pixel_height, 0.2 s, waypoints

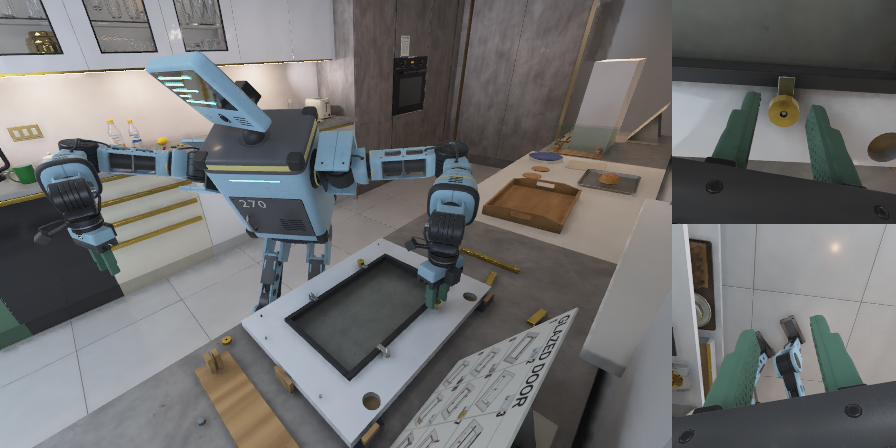R -627 447 648, 0 100 0, -89 0 45, 40. L 228 542 583, 0 100 0, 83 0 55, 36. Base. Camera 610, -2 47 88, 100 5 0

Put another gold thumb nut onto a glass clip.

R108267163 L439293090499493502500 B500500500
